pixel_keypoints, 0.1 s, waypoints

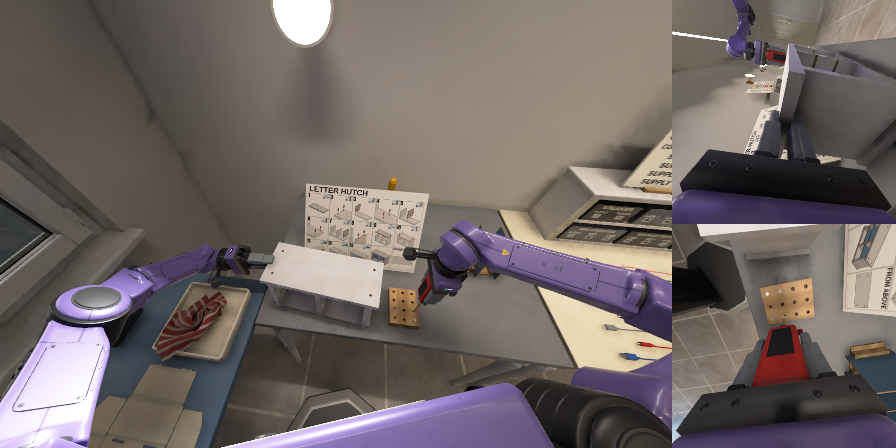R 250 177 599, -2 66 75, 13 -74 66, 46. L -202 117 689, 100 5 -5, 0 67 74, 16. Base. Head -10 48. Camera 755, 0 -67 -74

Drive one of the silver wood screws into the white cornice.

R608563504592613507590583497 L396552501435558494434552510 B500500500 E502500
